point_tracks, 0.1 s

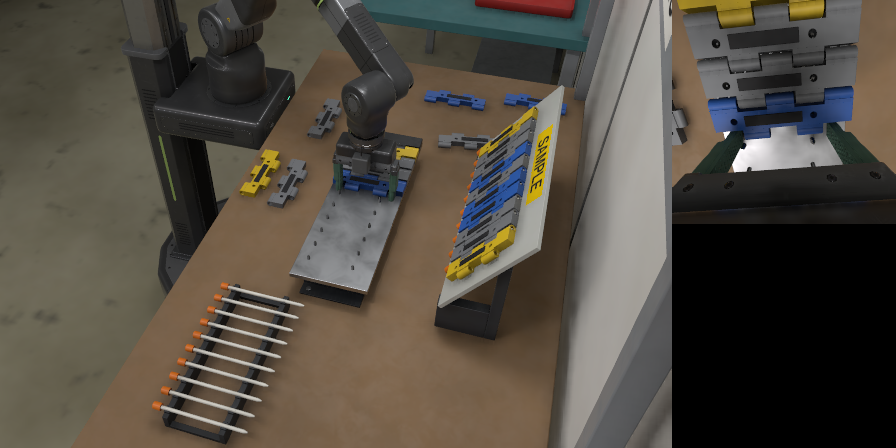R 61 -72 1399, 2 71 71, 95 21 -23, 101. Base. Camera 1009, -1 -71 -70
0: (365.3, 141.4, 1.314)
1: (336.5, 182.3, 1.413)
2: (393.3, 193.7, 1.385)
base: (0.000, 0.000, 0.000)

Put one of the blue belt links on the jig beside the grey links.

0: (365.2, 141.5, 1.314)
1: (335.9, 182.3, 1.413)
2: (393.9, 193.8, 1.384)
